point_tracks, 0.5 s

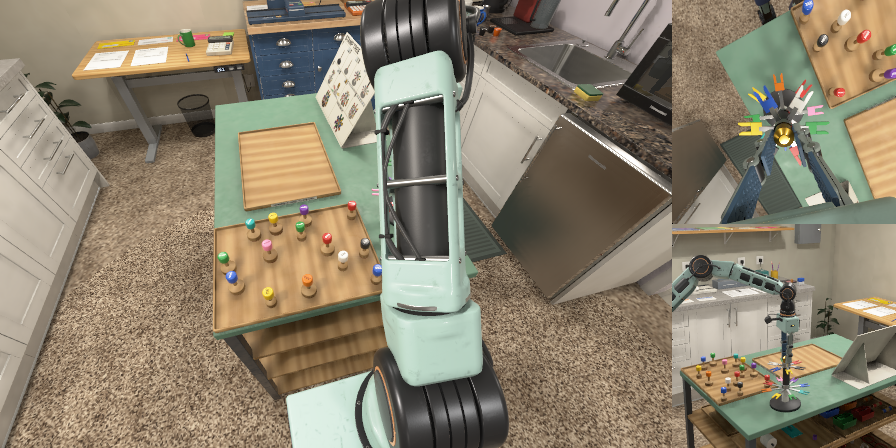R 216 -187 774, 0 64 77, -100 5 -5, 30. Base. Head -15 50. Camera 703, 0 -64 -77
0: (429.3, 108.0, 0.682)
1: (427.4, 150.9, 0.775)
2: (408.3, 151.6, 0.773)
base: (0.000, 0.000, 0.000)
head: (-0.261, 0.872)

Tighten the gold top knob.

0: (429.4, 107.9, 0.682)
1: (430.6, 150.8, 0.775)
2: (405.2, 151.5, 0.772)
head: (-0.260, 0.871)
